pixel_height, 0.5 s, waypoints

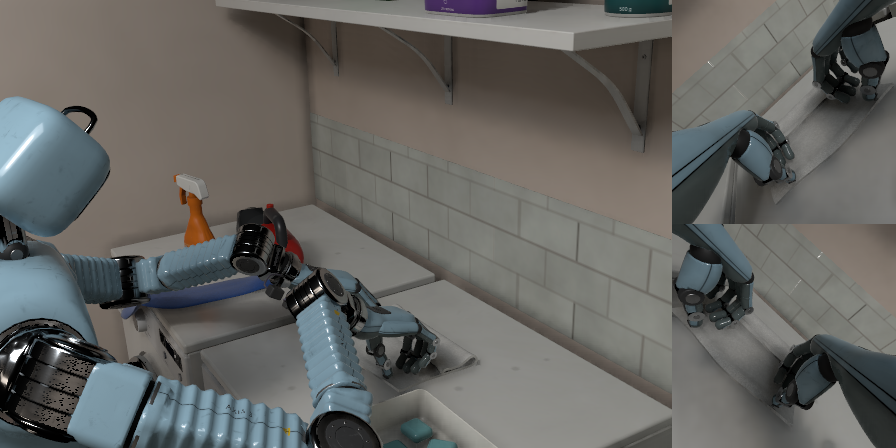R 62 671 1142, 1 100 0, 79 -1 62, 18, tips 16 72 126, 25 106 127, 6 106 127, -11 107 123, -28 110 106. L -13 673 1279, 1 100 0, -95 1 -31, 17, tips 16 -72 126, 25 -106 127, 7 -106 127, -11 -107 123, -28 -110 106. Camera 695, -2 34 94, 100 6 0

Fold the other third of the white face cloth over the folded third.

R395369016500500500499t500500501i500500500m501500500r500500500l500500500 L349333015500500500501t500500500i500499500m500500500r500500500l500500500
